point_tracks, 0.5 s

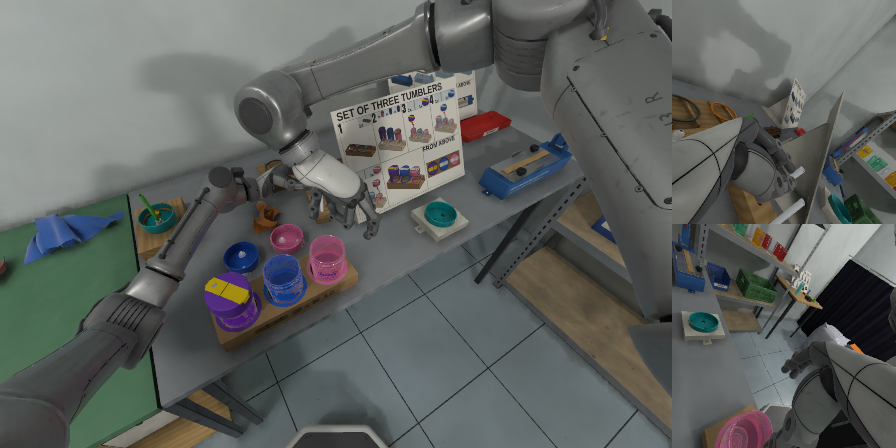R 11 -7 538, 0 67 74, 91 31 -28, 93, tips 10 -3 134, 26 106 136, 7 106 135, -11 44 71. L -62 -111 772, 97 24 2, -17 74 -65, 2, tips 17 -40 135, 26 -57 136, 7 -58 135, -11 -45 64. Base. Camera 607, 0 -66 -75
0: (341.5, 166.9, 0.449)
1: (313.8, 210.1, 0.554)
2: (369.1, 228.5, 0.522)
3: (0.010, -0.003, 0.134)
4: (0.026, 0.106, 0.136)
5: (0.007, 0.106, 0.135)
6: (-0.011, 0.044, 0.071)
10: (268.3, 170.8, 0.769)
11: (310.9, 184.4, 0.765)
12: (312.7, 179.3, 0.779)
13: (0.017, -0.040, 0.135)
14: (0.026, -0.057, 0.136)
15: (0.007, -0.058, 0.135)
16: (-0.011, -0.045, 0.064)
base: (0.000, 0.000, 0.000)

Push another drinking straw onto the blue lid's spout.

0: (341.6, 167.0, 0.449)
1: (313.8, 210.1, 0.554)
2: (369.2, 228.5, 0.522)
3: (0.009, -0.003, 0.134)
4: (0.027, 0.106, 0.136)
10: (262.0, 142.9, 0.704)
11: (308.6, 157.4, 0.701)
12: (310.4, 152.7, 0.714)
13: (0.017, -0.047, 0.133)
14: (0.025, -0.053, 0.134)
15: (0.007, -0.055, 0.134)
16: (-0.011, -0.046, 0.064)
